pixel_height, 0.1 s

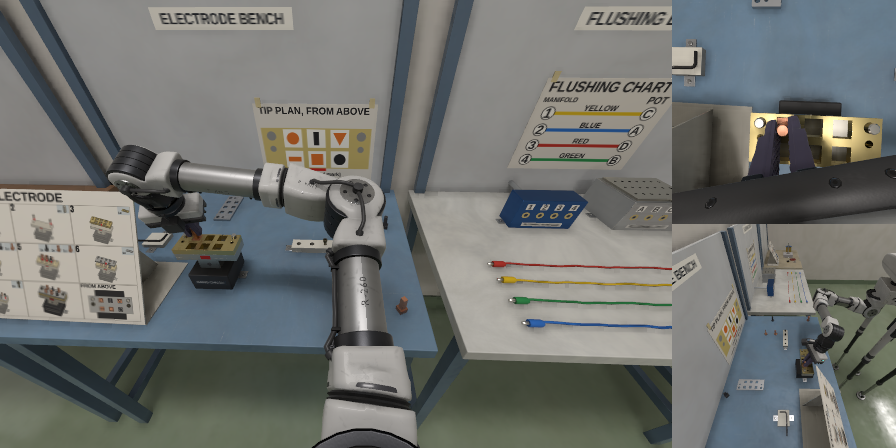R -347 398 470, -9 92 39, 98 0 22, 11. Base. Camera 546, 0 63 78, 100 0 0

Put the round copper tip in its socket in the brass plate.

R192230146500500500515
